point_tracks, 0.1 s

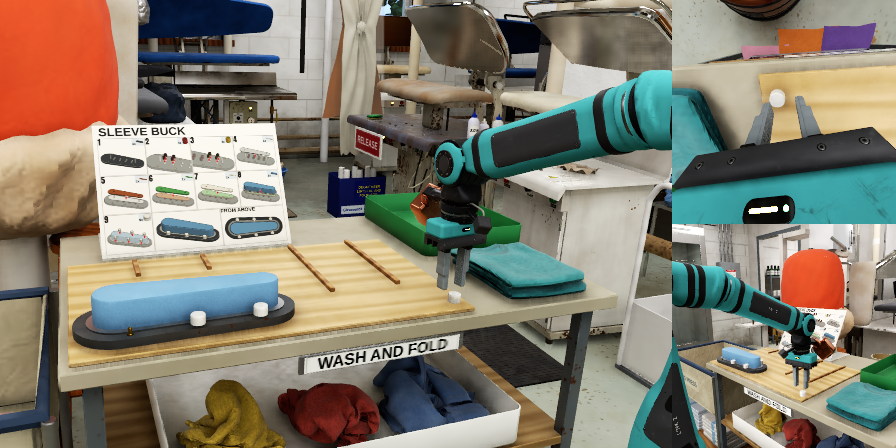R 215 106 1205, -5 96 28, -85 10 -52, 32. Base. Camera 490, 4 -96 -29
0: (456.8, 217.8, 1.172)
1: (460.7, 277.6, 1.219)
2: (439.6, 281.8, 1.192)
base: (0.000, 0.000, 0.000)

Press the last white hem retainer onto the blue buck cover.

0: (460.8, 220.8, 1.176)
1: (464.9, 280.1, 1.224)
2: (444.1, 284.6, 1.197)
